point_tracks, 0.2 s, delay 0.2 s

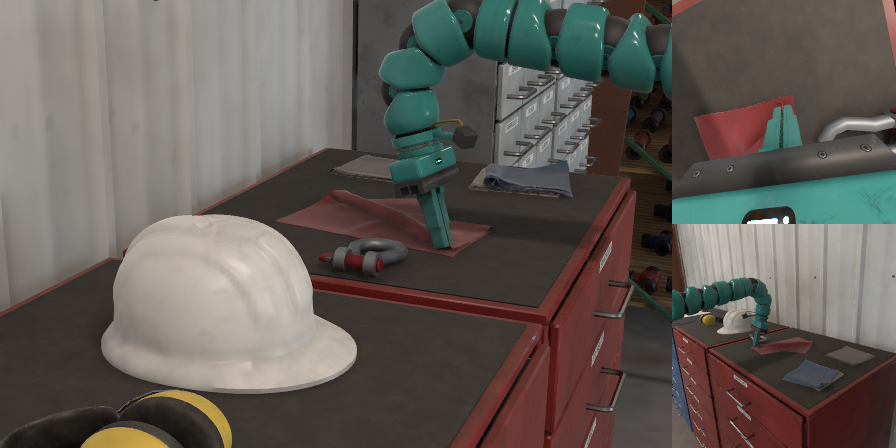R 147 20 1445, 25 96 11, -52 23 -82, 2. Camera 458, 1 -96 -29
0: (420.0, 153.8, 1.432)
1: (444.0, 235.5, 1.454)
2: (437.1, 239.3, 1.436)

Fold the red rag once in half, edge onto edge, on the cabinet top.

0: (419.6, 154.8, 1.432)
1: (443.6, 236.5, 1.454)
2: (437.2, 240.1, 1.437)
